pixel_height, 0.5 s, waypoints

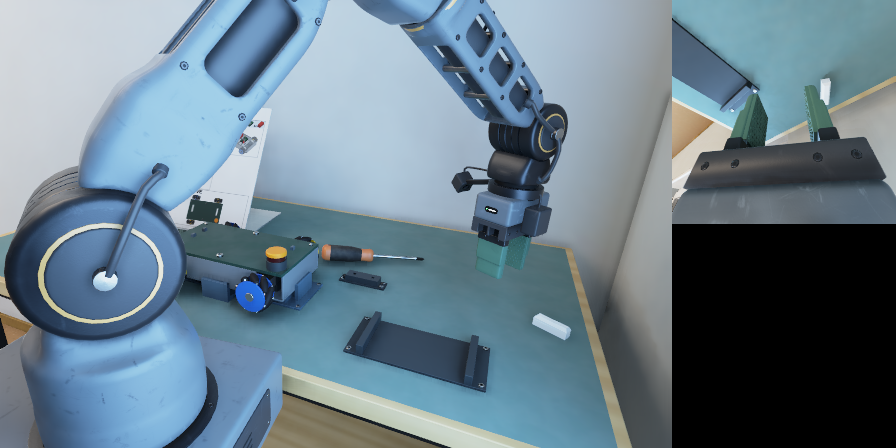R 246 257 545, -1 100 -1, 80 1 60, 44. Base. Camera 362, 1 35 94, 100 -3 0

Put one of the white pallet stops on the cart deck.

R556287071500500500500 B500500500
